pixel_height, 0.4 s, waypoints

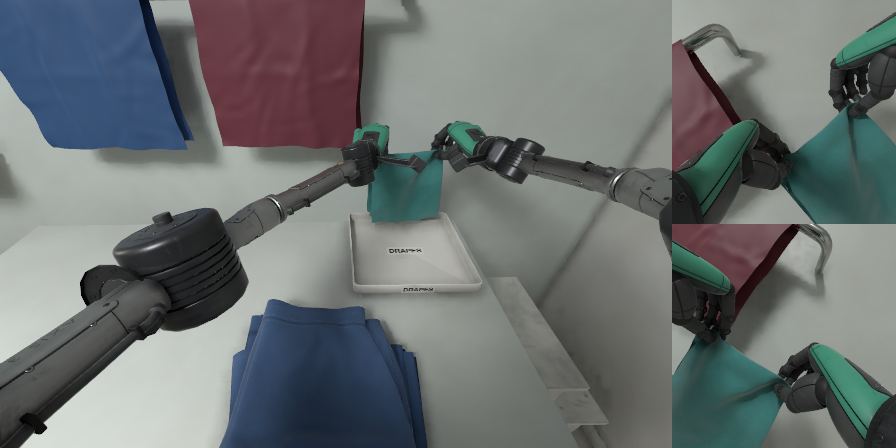R 249 300 676, -21 73 65, -18 -68 71, 0, tips 17 43 123, 22 59 125, 4 58 125, -12 51 120, -28 54 109. L 108 303 673, 20 74 65, -16 67 -72, 0, tips 16 -44 122, 20 -58 126, 4 -53 125, -12 -49 121, -27 -51 109. Base. Head 6 31. Camera 533, -1 61 80, 100 1 0

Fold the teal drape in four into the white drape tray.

R438152232t501522489i499485493m500492496r500500500 L380154230t502479489i499518492m501506497r500500500l500500500 B500500500
